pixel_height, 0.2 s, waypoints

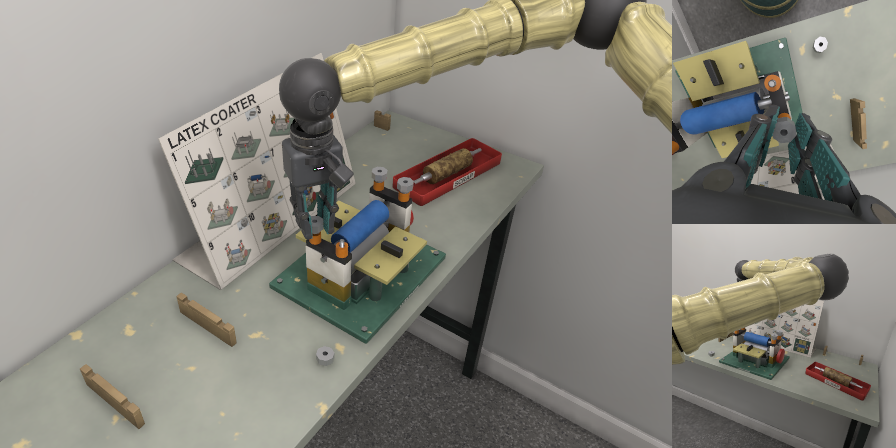R -36 614 763, 0 100 0, -93 0 -37, 24. Base. Camera 792, 0 63 77, 100 0 0

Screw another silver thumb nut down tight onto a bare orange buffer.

R313219178500551500476 B500500500
